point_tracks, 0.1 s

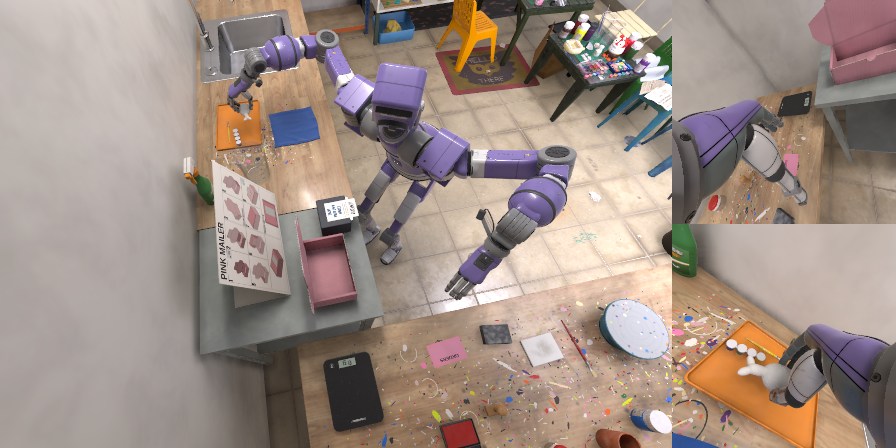R -399 -497 1342, 3 46 89, -98 18 -6, 39, tips 15 17 124, 21 71 125, 3 73 125, -12 66 121. L 367 153 917, 3 45 89, 68 -66 31, 96, tips 15 12 123, 21 -106 124, 4 -106 125, -13 -107 122. Base. Camera 1065, -3 -45 -89
0: (233.5, 83.6, 1.235)
1: (249.2, 106.3, 1.344)
2: (235.4, 108.5, 1.340)
3: (0.015, 0.017, 0.124)
4: (0.021, 0.071, 0.125)
5: (0.003, 0.073, 0.125)
6: (-0.012, 0.066, 0.121)
10: (475.2, 261.2, 0.810)
11: (470.8, 261.3, 0.935)
12: (448.7, 289.4, 0.899)
13: (0.015, 0.012, 0.123)
14: (0.021, -0.106, 0.124)
15: (0.004, -0.106, 0.125)
16: (-0.013, -0.107, 0.122)
base: (0.000, 0.000, 0.000)

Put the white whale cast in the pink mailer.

0: (233.5, 83.7, 1.235)
1: (247.6, 106.6, 1.344)
2: (237.1, 108.3, 1.341)
3: (0.017, 0.053, 0.113)
4: (0.020, 0.050, 0.119)
5: (0.004, 0.061, 0.122)
6: (-0.012, 0.063, 0.120)
